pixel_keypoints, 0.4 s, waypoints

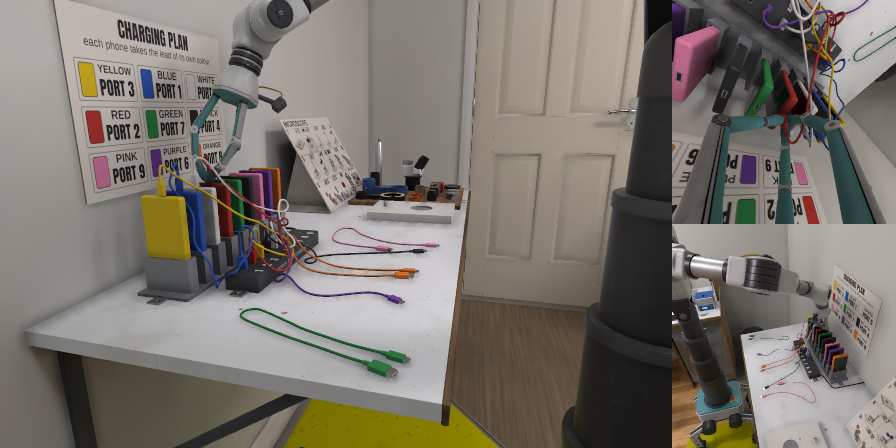R -232 -88 805, -30 95 -2, -20 -9 -98, 0, tips 0 -6 193, 2 5 199, -4 5 200. Base. Camera 286, -2 -97 -25

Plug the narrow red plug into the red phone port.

R395341490387439541362429460t500527489i455470466m548471466
